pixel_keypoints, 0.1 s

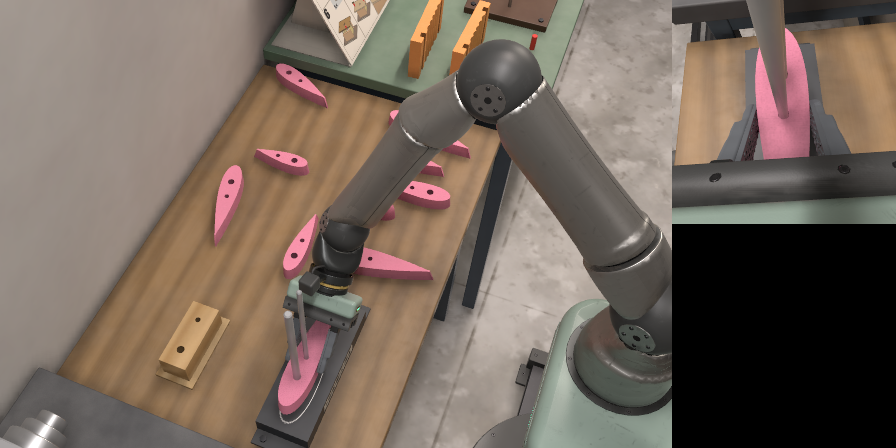R -46 214 1252, -27 94 20, -92 -31 24, 44. Base. Camera 1985, -2 -58 -81

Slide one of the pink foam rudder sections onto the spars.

R491596501487709502455692500
